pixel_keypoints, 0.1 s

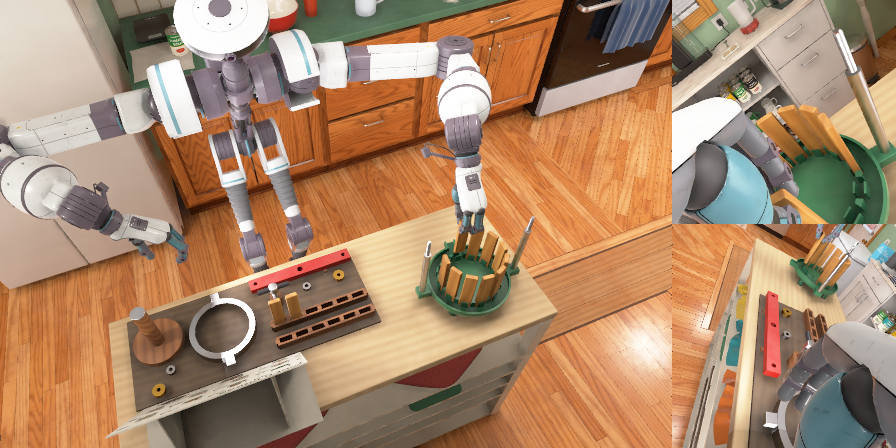R -459 80 1317, 6 62 78, 100 -4 -4, 60, tips 21 18 153, 30 98 155, 6 98 154. L 345 1 1328, 7 64 76, -25 -73 64, 7, tips 22 -43 153, 30 -70 155, 6 -71 155. Base. Camera 1252, -6 -63 -78

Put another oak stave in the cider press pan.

R313501500t500500500i500500500m500500500 L631454499624495497627503501t501487496i499509497m500505498 B500500500
